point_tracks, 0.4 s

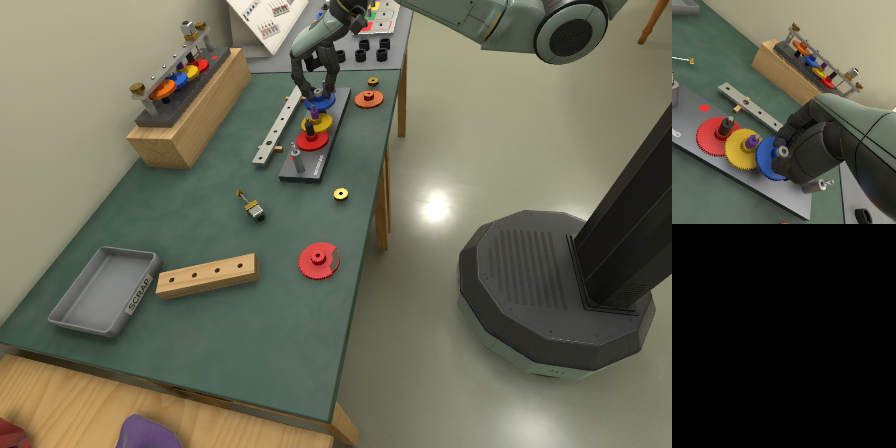R -40 -301 763, 9 60 79, -97 -11 20, 14, tips 19 39 148, 31 72 151, 8 72 150, -13 52 67. Base. Camera 1310, -15 -61 -78
0: (309.4, 35.1, 0.668)
1: (324.7, 90.7, 0.759)
2: (310.3, 90.2, 0.766)
3: (0.019, 0.039, 0.148)
4: (0.031, 0.072, 0.151)
5: (0.008, 0.072, 0.150)
6: (-0.013, 0.052, 0.067)
base: (0.000, 0.000, 0.000)

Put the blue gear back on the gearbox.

0: (310.1, 38.7, 0.673)
1: (322.4, 93.4, 0.766)
2: (313.7, 93.1, 0.770)
3: (0.021, 0.050, 0.146)
4: (0.029, 0.065, 0.149)
5: (0.009, 0.068, 0.148)
